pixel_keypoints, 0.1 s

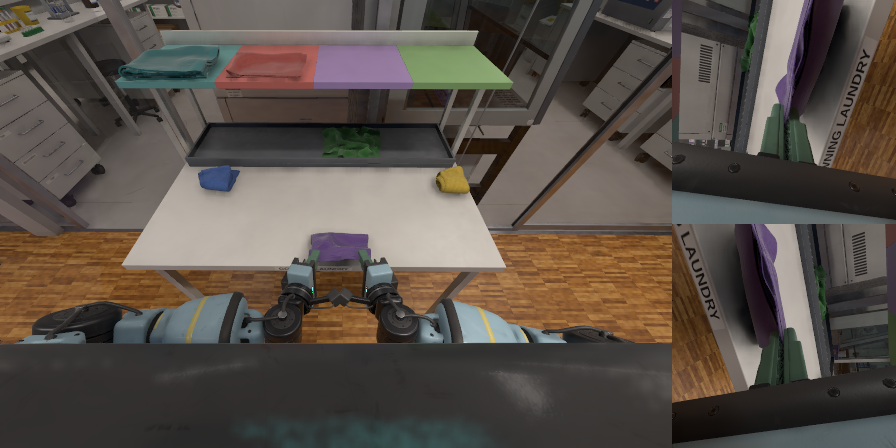R 68 82 609, -20 -53 82, 0 -84 -55, 3. L -52 82 609, 21 -53 82, 0 84 54, 3. Base. Head 0 52. Camera 1400, 0 -62 -78

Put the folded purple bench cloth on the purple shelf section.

R543596471526545472527538479 L462597473478546474478539480 B500500500 E500500
